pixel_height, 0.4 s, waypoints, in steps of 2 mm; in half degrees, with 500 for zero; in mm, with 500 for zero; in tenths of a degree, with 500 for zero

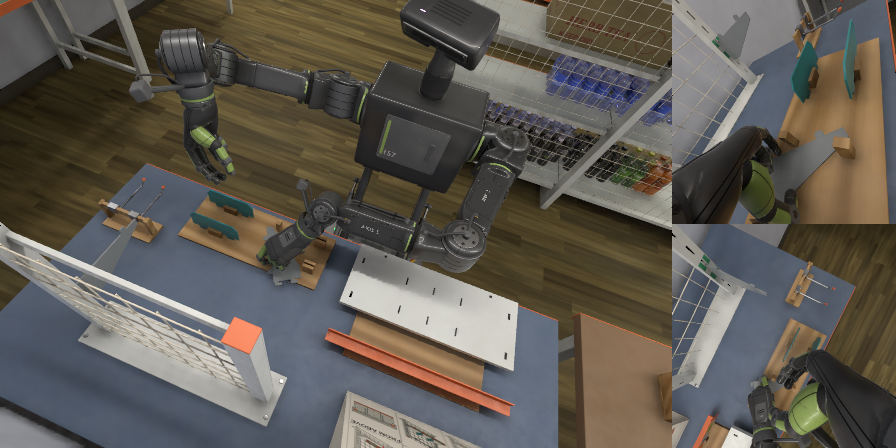R -166 552 477, 60 62 -51, -59 77 23, 33, tips 15 22 124, 24 71 126, 7 71 126, -10 40 66, -21 40 60. L -50 821 432, 1 100 0, 91 -1 41, 33, tips 15 -14 112, 15 -79 112, 7 -44 68, -10 -41 61, -21 -40 55. Base. Camera 1632, 9 83 56, 99 -11 0

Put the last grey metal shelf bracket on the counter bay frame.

R222172540500500500501t500500500r500500500l500500500 L281257407500500500491t501494498i501506498m500500498r499499498l500499498 B500500500
